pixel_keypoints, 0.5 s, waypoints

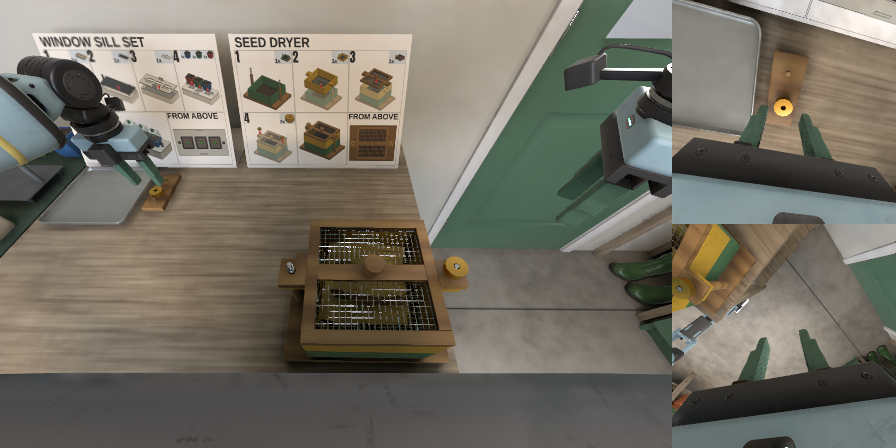R 310 -28 313, 0 59 81, 52 -69 51, 42. L -439 -104 551, 0 59 81, 100 1 -1, 44. Base. Head 0 54. Camera 449, 0 -59 -81

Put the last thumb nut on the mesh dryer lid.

R838337500 L286387562
